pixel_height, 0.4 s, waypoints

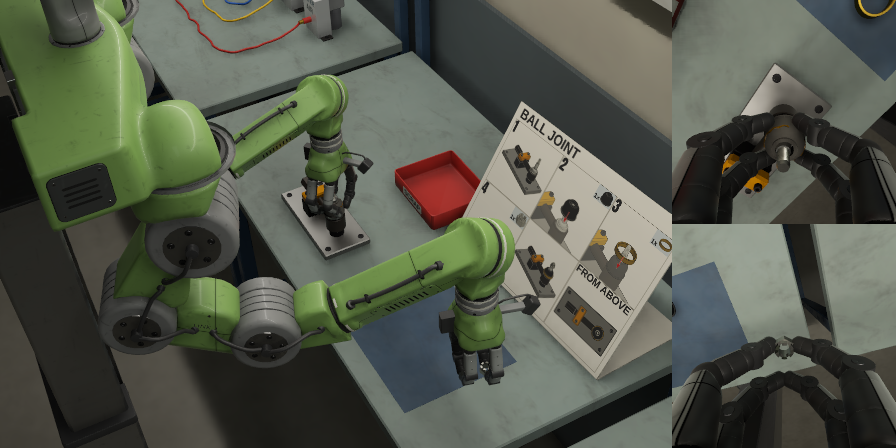R 119 1100 877, 0 100 0, 19 0 -98, 11, tips 19 -13 146, 18 14 146, -18 5 145, -18 -5 145. L -100 1174 1355, 0 100 0, -49 0 -87, 15, tips 20 14 144, 18 -17 145, -18 -13 144, -18 16 145. Base. Camera 1260, -5 67 74, 100 8 0

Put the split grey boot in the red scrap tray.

R474368160500500500489t499515493i500476488m500478488r500522488 L332180145500498500485t498481490i500533481m500528485r500466481 B500500500
